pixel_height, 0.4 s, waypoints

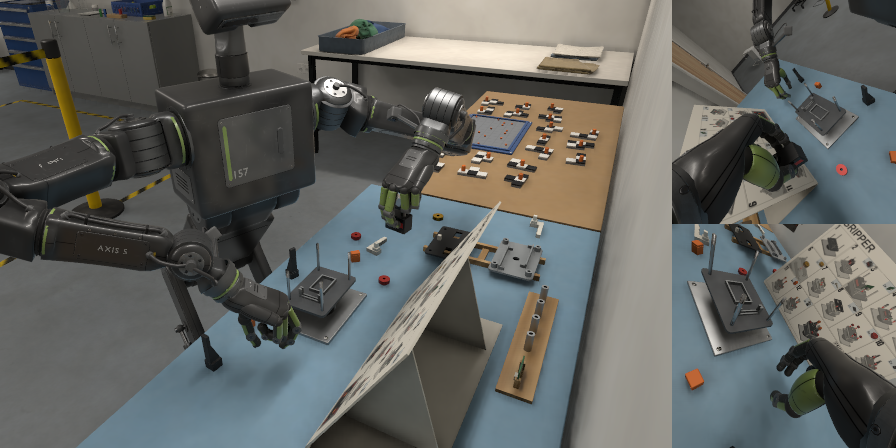R -127 612 667, -1 100 0, 99 1 11, 30, tips 15 24 124, 24 69 125, 6 69 125, -10 40 67, -21 39 60. L 114 480 864, 0 100 -1, 69 1 73, 21, tips 17 -28 124, 24 -64 125, 6 -64 125, -11 -43 56, -22 -42 50. Base. Camera 673, -1 50 87, 100 2 0

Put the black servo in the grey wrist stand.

R271336055500500500501t500500500i500501500m500499500r500500500l500500499 L362217202501555500485t505457479i497524490m499518492r501501500l501501500 B500500500
